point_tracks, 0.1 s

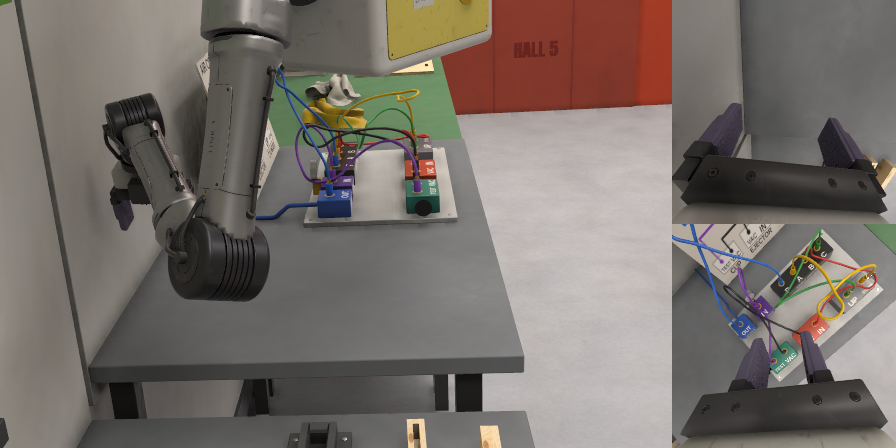R 147 -368 1890, -40 67 63, 61 -32 73, 40. L -283 -9 1431, 8 82 57, 99 0 -15, 94. Base. Camera 665, -6 -93 -35
0: (432.0, 0.8, 1.814)
1: (397.1, 50.3, 1.868)
2: (413.0, 45.3, 1.912)
10: (141.4, 151.7, 1.363)
11: (191.4, 217.1, 1.423)
12: (122.6, 217.0, 1.440)
base: (0.000, 0.000, 0.000)

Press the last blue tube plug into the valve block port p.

done
